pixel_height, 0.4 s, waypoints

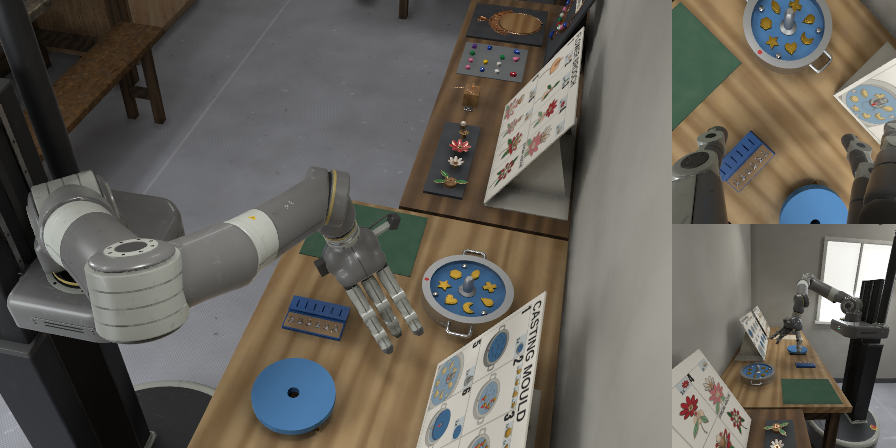R 54 1001 864, 29 95 10, 42 -4 -91, 152, tips 0 -89 177, 30 125 157, 0 90 178, -30 123 158. Camera 1122, -1 69 72, 100 1 0

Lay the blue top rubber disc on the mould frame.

R311342109492499524500t500497499i500500501m500501500r500502498
